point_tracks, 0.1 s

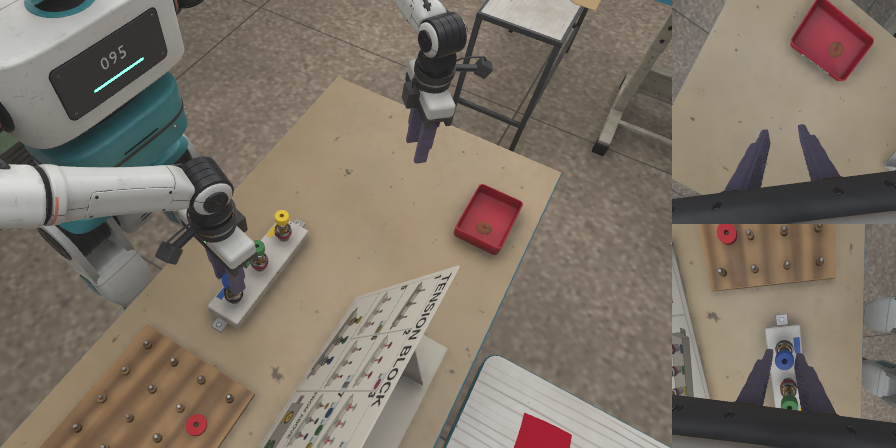R -184 95 925, -3 56 83, -71 -60 38, 33. L 161 -153 1062, -3 56 83, 21 81 -54, 44. Base. Camera 915, 3 -56 -83
0: (218.6, 240.6, 0.826)
1: (238.7, 287.8, 0.915)
2: (219.2, 268.1, 0.935)
10: (426.3, 100.4, 0.963)
11: (420.6, 157.8, 1.045)
12: (411.3, 134.2, 1.079)
base: (0.000, 0.000, 0.000)

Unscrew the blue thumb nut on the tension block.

0: (218.6, 240.7, 0.826)
1: (235.2, 284.4, 0.918)
2: (222.5, 271.6, 0.932)
10: (426.3, 100.4, 0.963)
11: (420.6, 157.8, 1.044)
12: (411.3, 134.2, 1.079)
